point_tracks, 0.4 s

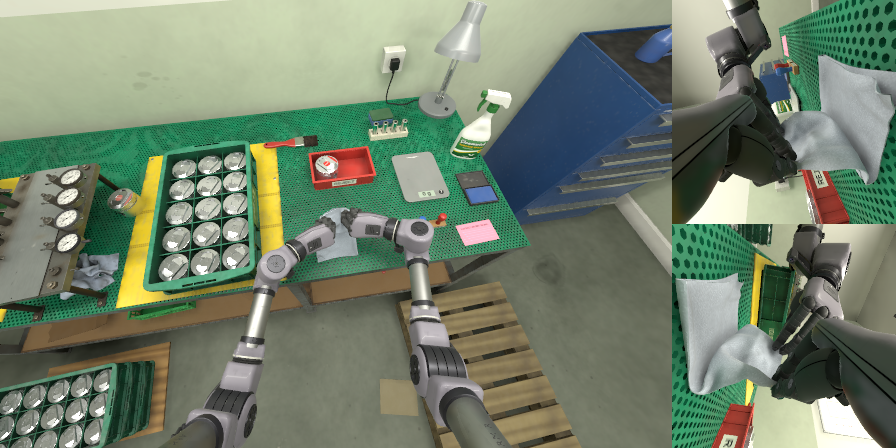R 36 -27 761, -47 -51 72, -88 28 -38, 0, tips 14 39 126, 21 50 125, 5 48 126, -12 43 56, -28 40 51. L -35 -3 758, 8 -61 79, -99 3 13, 0, tips 14 -36 125, 21 -49 125, 5 -48 126, -12 -43 55, -28 -40 51. Base. Head 6 63. Camera 766, 0 -45 -89
0: (368.2, 235.5, 0.675)
1: (349.1, 213.6, 0.765)
2: (343.6, 215.3, 0.757)
3: (0.014, 0.039, 0.126)
4: (0.021, 0.050, 0.125)
5: (0.005, 0.048, 0.126)
6: (-0.012, 0.043, 0.056)
7: (-0.028, 0.040, 0.051)
10: (318.6, 248.8, 0.664)
11: (320.6, 222.0, 0.759)
12: (326.9, 221.8, 0.757)
13: (0.014, -0.036, 0.125)
14: (0.021, -0.049, 0.125)
15: (0.005, -0.048, 0.126)
16: (-0.012, -0.043, 0.055)
17: (-0.028, -0.040, 0.051)
base: (0.000, 0.000, 0.000)
head: (0.113, 1.108)

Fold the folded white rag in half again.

0: (368.2, 251.8, 0.693)
1: (350.1, 227.1, 0.780)
2: (344.6, 228.9, 0.773)
3: (0.021, 0.083, 0.101)
4: (0.019, 0.028, 0.115)
5: (0.005, 0.028, 0.113)
7: (-0.027, 0.040, 0.051)
10: (320.3, 261.7, 0.680)
11: (322.0, 232.6, 0.772)
12: (328.2, 232.5, 0.770)
13: (0.021, -0.078, 0.102)
14: (0.019, -0.028, 0.115)
15: (0.005, -0.028, 0.112)
16: (-0.012, -0.042, 0.056)
